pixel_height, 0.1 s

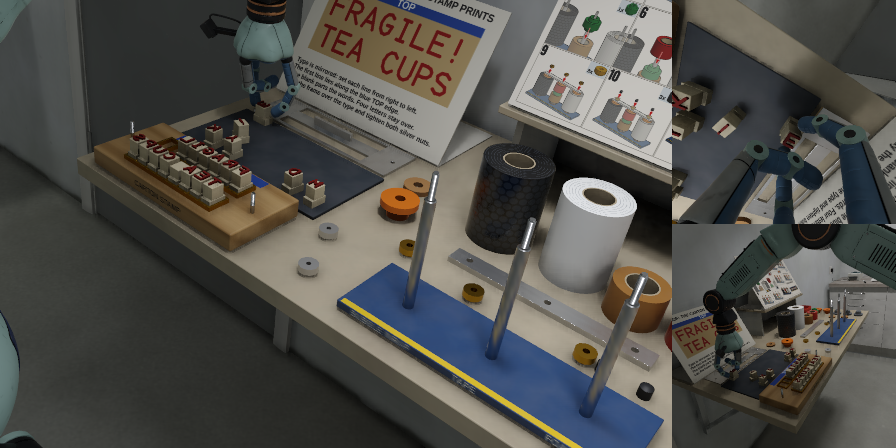R -64 550 1143, -1 100 0, 66 0 75, 39, tips 0 28 102, 23 14 146, -23 13 146. Base. Camera 589, 6 56 83, 99 -11 0

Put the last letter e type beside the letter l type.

R259106037500500500499t500500500i501500500m500499500
